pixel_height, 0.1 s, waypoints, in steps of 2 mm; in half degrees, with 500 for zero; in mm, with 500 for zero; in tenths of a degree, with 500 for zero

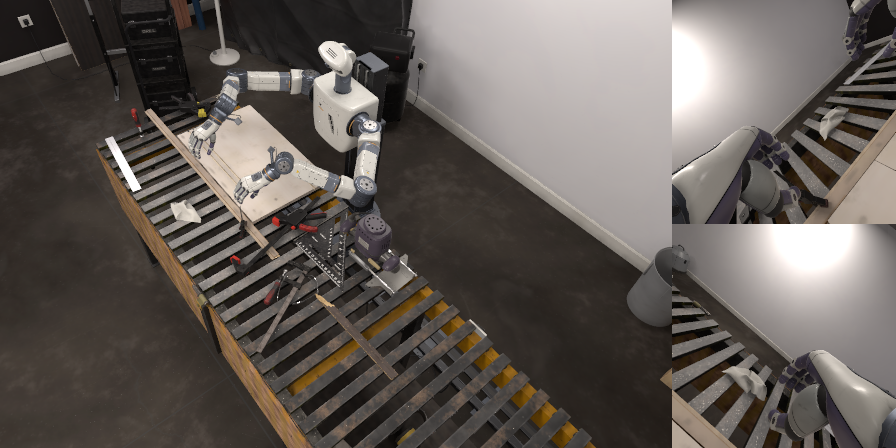R -489 1444 1540, -19 95 -27, -62 -32 -71, 39, tips 15 21 124, 21 75 125, 4 76 125, -12 76 122, -28 78 109. L -296 1472 1337, -29 95 -6, 90 30 33, 40, tips 15 -20 124, 21 -74 125, 4 -76 125, -12 -75 122, -28 -78 109. Base. Camera 2492, 3 77 63, 100 -4 0

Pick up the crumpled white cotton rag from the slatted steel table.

R199167500488491510503t499497500i500500501m500499500r500499500l500500500 L228198493495513513501t500501500i500499500m500501500r500501500l500500500 B500500500
